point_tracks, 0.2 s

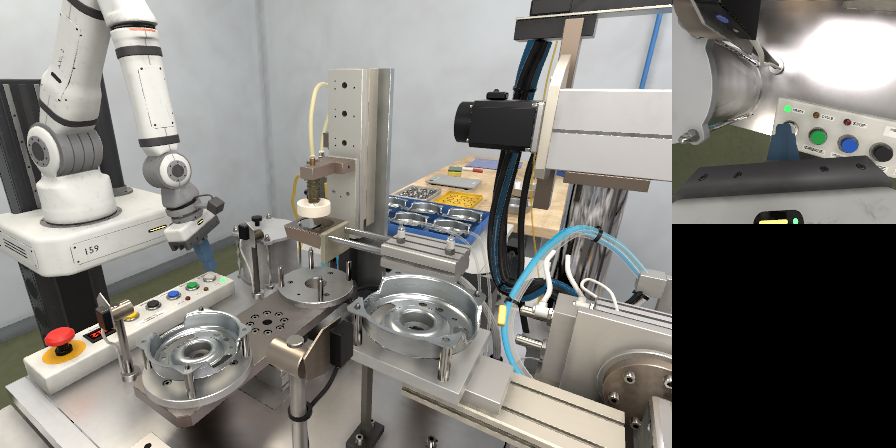R -276 90 856, 23 87 44, -30 49 -82, 0. Camera 1316, 0 -94 -34
0: (187.5, 216.0, 0.803)
1: (211.7, 261.3, 0.864)
2: (206.6, 266.6, 0.848)

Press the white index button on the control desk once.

0: (188.9, 218.7, 0.806)
1: (213.0, 263.6, 0.867)
2: (207.8, 269.0, 0.850)
